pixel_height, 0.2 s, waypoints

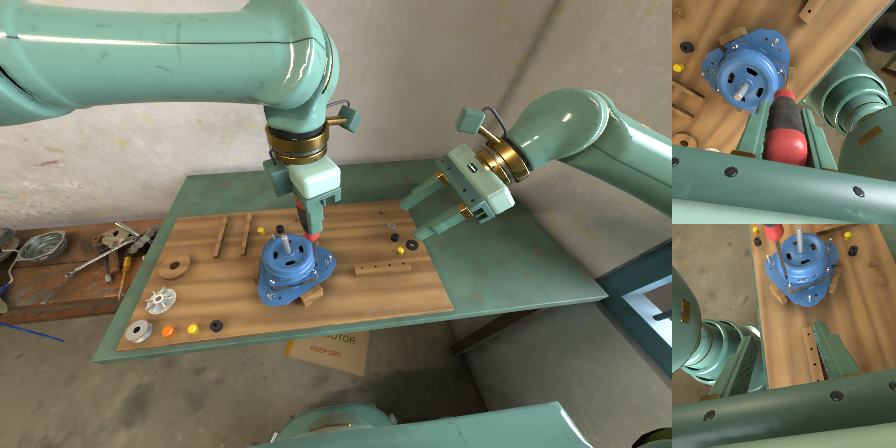R 131 275 255, -70 71 -9, -12 1 99, 58. L -42 265 242, 0 100 0, 52 0 -85, 29. Base. Camera 522, 0 75 66, 100 0 0

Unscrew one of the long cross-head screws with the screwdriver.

R413216247 L309220251500534500471 B500500500
